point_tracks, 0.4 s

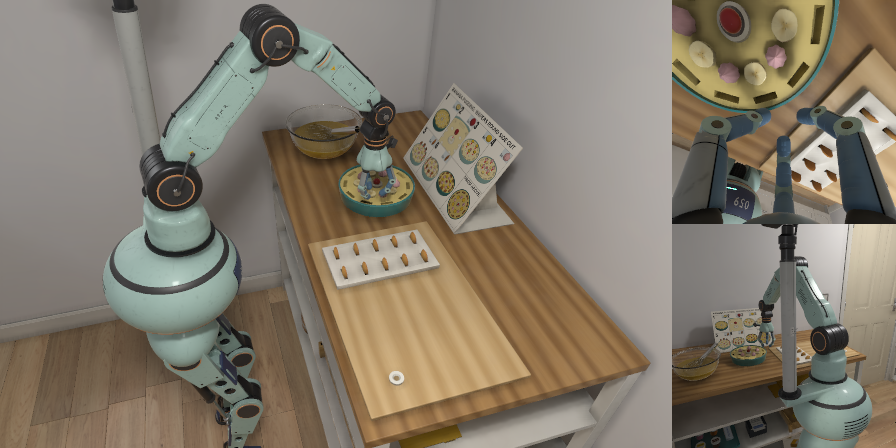R 106 -95 1398, 1 77 64, 37 59 -72, 35, tips 0 -26 146, 22 13 146, -22 12 146. Base. Camera 921, 0 -77 -63
0: (373.7, 153.4, 1.321)
1: (368.0, 184.4, 1.418)
2: (376.1, 194.8, 1.379)
3: (0.000, -0.026, 0.146)
4: (0.022, 0.013, 0.146)
5: (-0.022, 0.012, 0.146)
base: (0.000, 0.000, 0.000)

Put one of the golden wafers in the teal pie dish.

0: (354.7, 173.4, 1.256)
1: (348.4, 205.3, 1.349)
2: (359.8, 215.6, 1.314)
